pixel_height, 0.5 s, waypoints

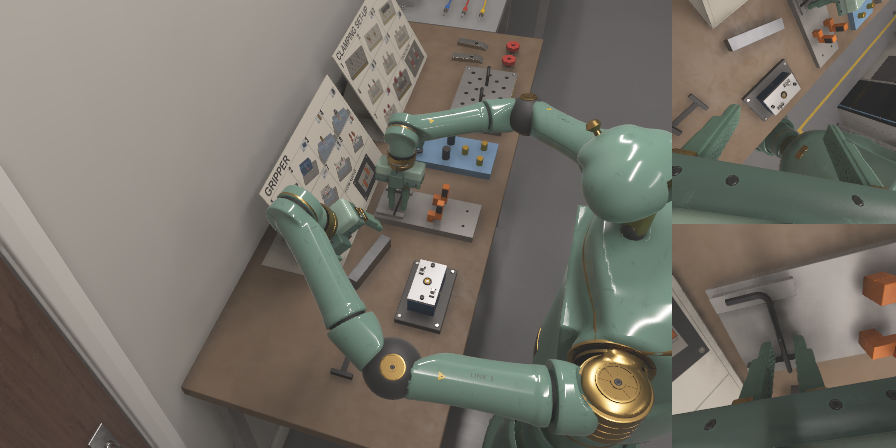R 70 1180 1066, -6 98 -16, 94 0 -34, 21. L -30 937 756, 45 82 36, 79 -55 26, 90. Base. Camera 1219, -5 76 65, 100 7 0

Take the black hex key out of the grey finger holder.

R397202039 L364227296487488484500 B500500500
